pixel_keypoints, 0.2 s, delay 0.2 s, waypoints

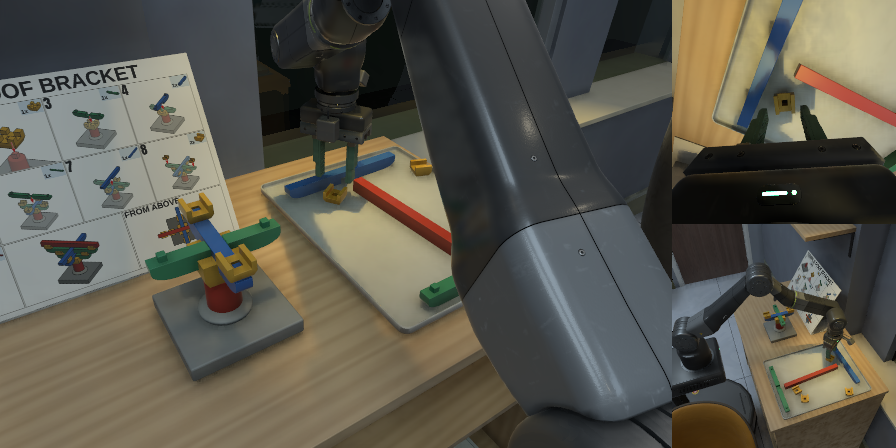R -2 -92 876, -2 82 57, 92 23 -30, 46. Base. Camera 488, 2 -82 -57

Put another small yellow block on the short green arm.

R498326502481417502514429502 B500500500
